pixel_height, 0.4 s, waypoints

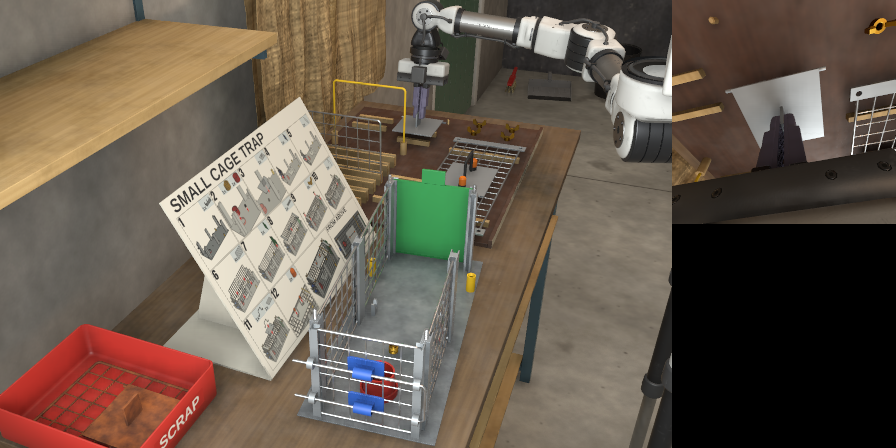R 183 658 1621, -7 98 -16, 92 0 -39, 3. Base. Camera 732, -1 51 86, 100 2 0

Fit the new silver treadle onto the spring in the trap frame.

R427075167500500500497 B500500500
